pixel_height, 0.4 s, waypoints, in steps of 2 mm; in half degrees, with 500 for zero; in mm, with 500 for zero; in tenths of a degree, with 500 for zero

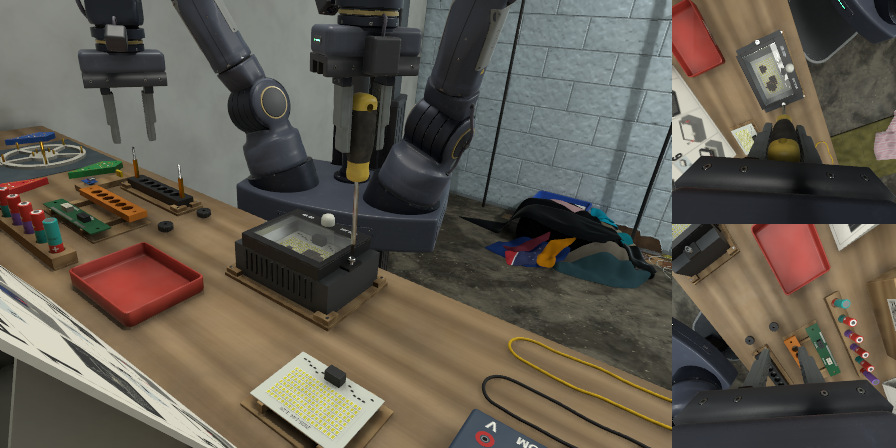R -306 190 691, 0 100 0, -89 1 -45, 39. L 34 136 514, 0 100 0, 91 0 42, 33. Base. Camera 1163, 2 43 90, 100 -5 0

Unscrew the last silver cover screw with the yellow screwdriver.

R133132486 L360139513500602500467 B500500500
